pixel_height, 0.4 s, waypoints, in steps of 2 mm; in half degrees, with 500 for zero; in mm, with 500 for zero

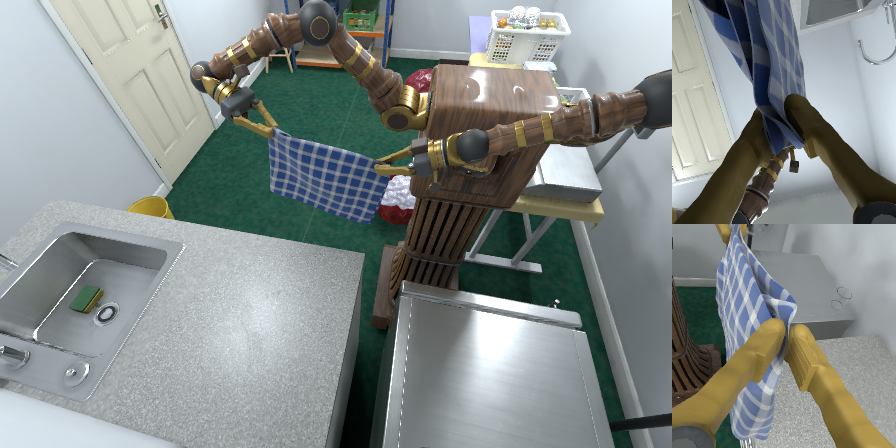R -177 446 633, 76 38 -53, -57 -1 -82, 2. L 90 519 571, -90 39 18, -20 -2 -98, 4. Camera 1796, -3 79 61, 100 4 0

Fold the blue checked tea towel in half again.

R270136660488514483498 L381153656497502476501
